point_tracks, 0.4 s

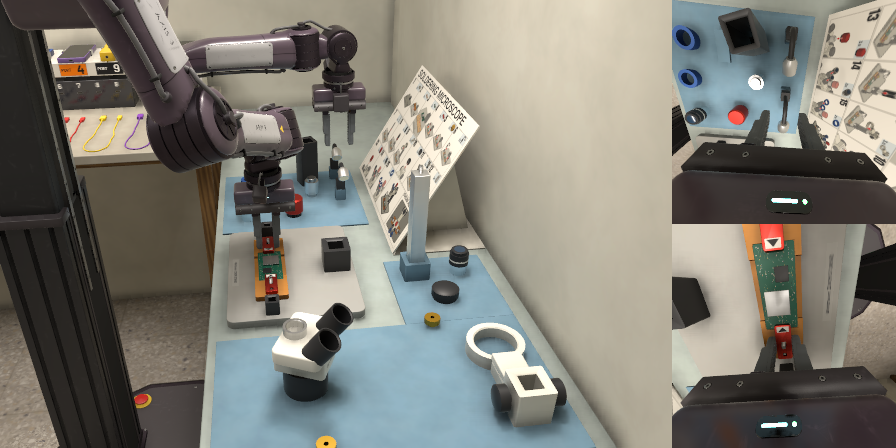R -133 33 1203, 1 87 49, -99 7 -11, 22. L 7 -189 1367, 1 87 49, 99 -7 11, 40. Base. Camera 655, -1 -87 -49
0: (262.8, 184.4, 1.145)
1: (277.6, 239.1, 1.205)
2: (256.2, 240.7, 1.201)
10: (337.5, 85.1, 1.308)
11: (351.3, 137.2, 1.370)
12: (324.5, 138.8, 1.364)
base: (0.000, 0.000, 0.000)

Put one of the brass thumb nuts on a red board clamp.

0: (262.7, 184.7, 1.145)
1: (280.6, 239.1, 1.206)
2: (253.1, 241.1, 1.200)
10: (337.7, 85.3, 1.308)
11: (351.4, 137.4, 1.371)
12: (324.6, 138.9, 1.364)
